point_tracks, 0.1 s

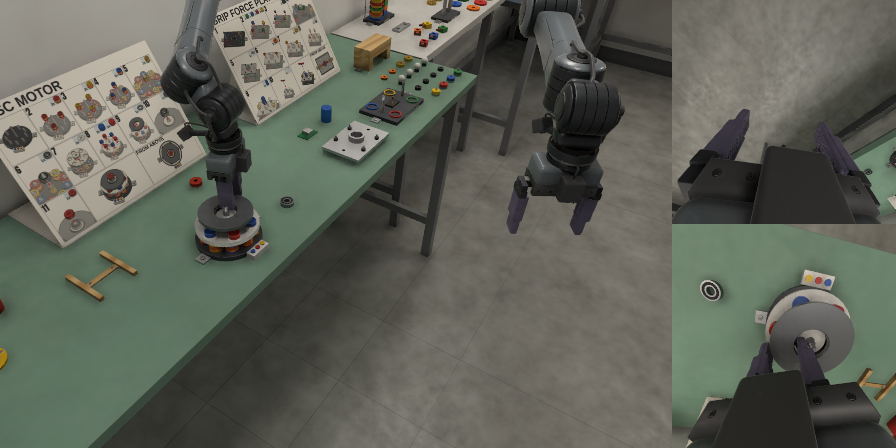R -217 -56 1139, -3 76 65, -19 64 -75, 37. L 338 -1 889, -3 76 65, -100 -2 -2, 94. Base. Camera 788, 3 -76 -65
0: (224.3, 146.8, 1.060)
1: (234.7, 187.7, 1.160)
2: (225.5, 204.2, 1.118)
10: (566.5, 160.9, 0.811)
11: (509.1, 221.8, 0.888)
12: (579.0, 223.3, 0.890)
base: (0.000, 0.000, 0.000)

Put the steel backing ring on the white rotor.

0: (224.4, 146.9, 1.060)
1: (233.9, 189.3, 1.156)
2: (226.1, 203.0, 1.120)
10: (566.4, 160.9, 0.811)
11: (509.0, 221.8, 0.888)
12: (579.0, 223.3, 0.890)
